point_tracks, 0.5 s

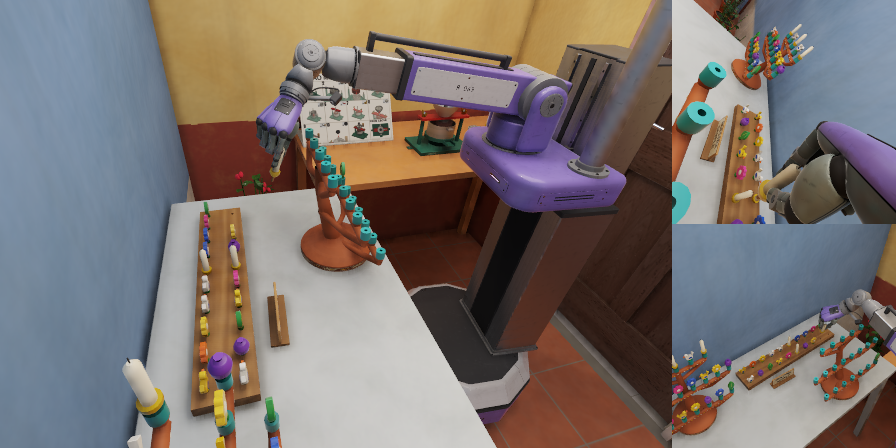R -132 -143 800, -29 79 54, -26 48 -84, 0, tips 16 36 122, 16 60 122, 7 32 70, -8 29 64, -17 31 56. Base. Camera 1468, 4 -80 -60
0: (287.3, 107.4, 0.735)
1: (277.6, 157.8, 0.808)
2: (274.0, 160.7, 0.792)
3: (0.016, 0.036, 0.122)
4: (0.016, 0.060, 0.122)
5: (0.007, 0.032, 0.070)
6: (-0.008, 0.029, 0.064)
7: (-0.017, 0.031, 0.056)
base: (0.000, 0.000, 0.000)

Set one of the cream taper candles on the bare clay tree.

0: (326.6, 87.2, 0.655)
1: (319.1, 147.1, 0.728)
2: (316.0, 150.3, 0.711)
3: (0.018, 0.053, 0.115)
4: (0.018, 0.048, 0.119)
6: (-0.008, 0.029, 0.063)
7: (-0.016, 0.031, 0.057)
